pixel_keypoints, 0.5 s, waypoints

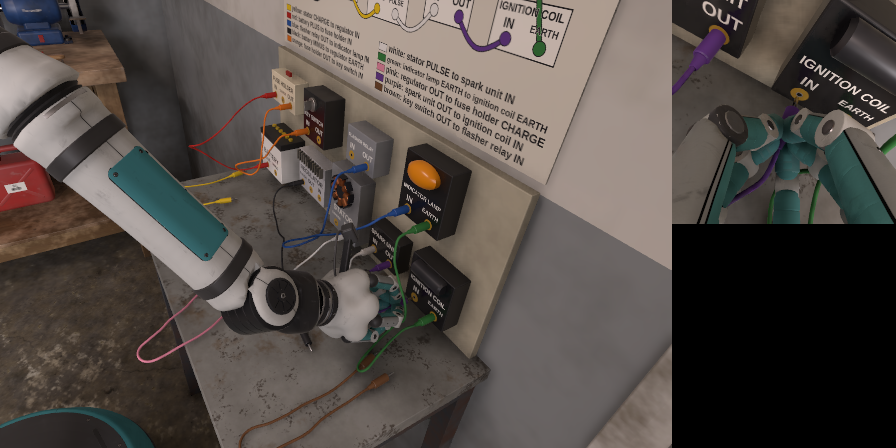R 84 127 660, 68 15 72, 30 84 -46, 7, tips 0 -12 146, 8 -3 145, 6 8 145, -5 11 145, -10 -5 145. Base. Camera 553, 5 -80 -59

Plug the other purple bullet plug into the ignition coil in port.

R503617500552610497556627502t500506497i491504494m494492494r504491495l510505494 B500500500
